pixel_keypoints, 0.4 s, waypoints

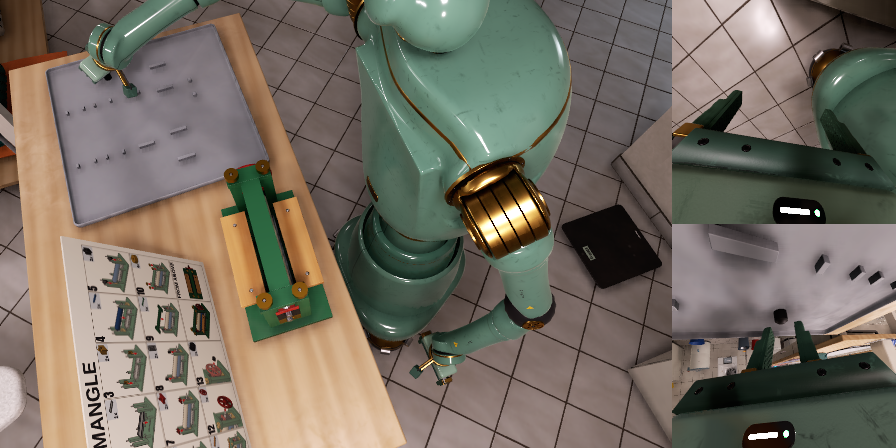R -574 -382 1126, -53 -7 84, -61 72 -33, 30. L 270 388 1300, -1 42 91, -35 -85 39, 110. Base. Camera 1765, 1 -42 -91

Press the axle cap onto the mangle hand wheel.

R274256511277263510261282510 L602692500584670500604736501
